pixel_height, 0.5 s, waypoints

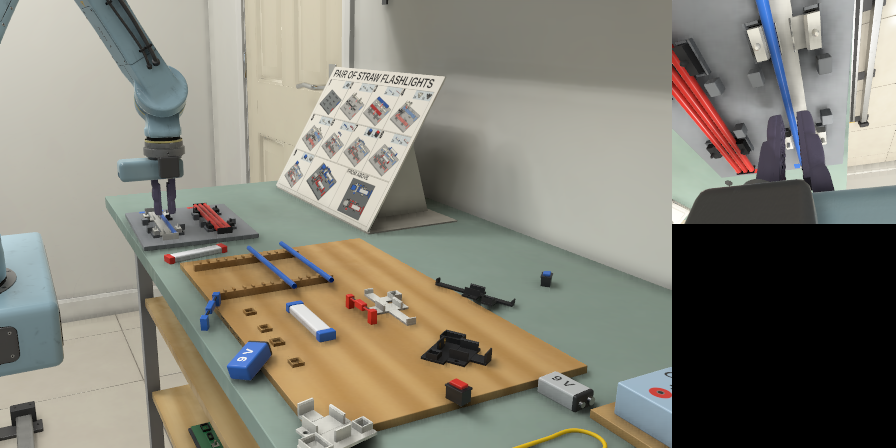R -293 290 1148, 0 100 0, -91 0 -41, 11. Base. Camera 333, 0 27 96, 100 0 0

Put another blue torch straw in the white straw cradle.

R221214067500498500511 B500500500
